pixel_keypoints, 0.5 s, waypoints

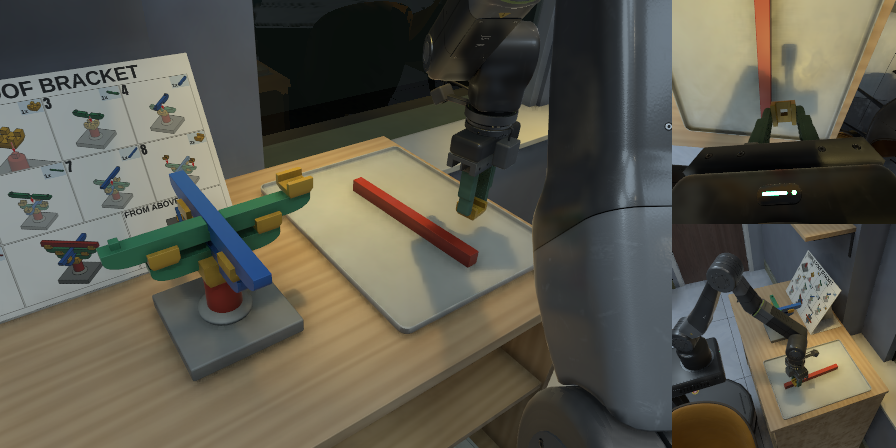R 209 -35 760, -1 82 58, 71 -40 58, 33. Base. Camera 488, 2 -82 -57

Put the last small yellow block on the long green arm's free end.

R563249293551402306557381319 B500500500
